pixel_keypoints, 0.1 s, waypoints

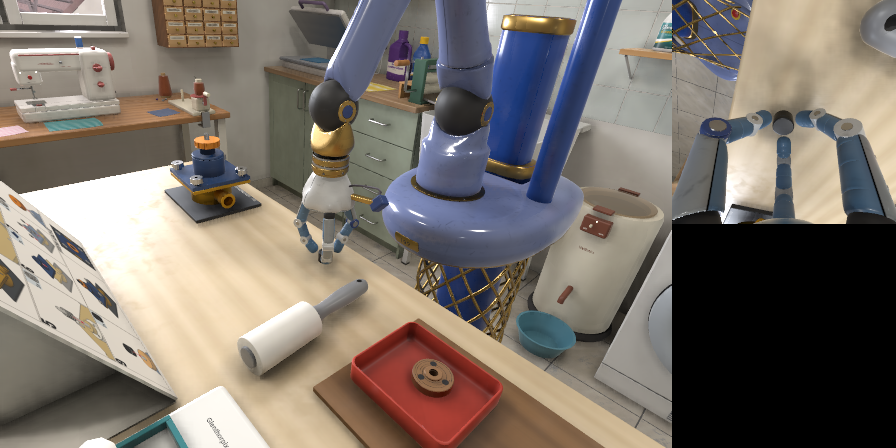R -19 45 722, -6 88 48, -83 22 -52, 31, tips 0 -25 146, 20 12 145, -20 11 145. Base. Camera 410, 6 -88 -48

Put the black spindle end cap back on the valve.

R492448503502533506475546501t500497502i503502502m497503501 B500500500
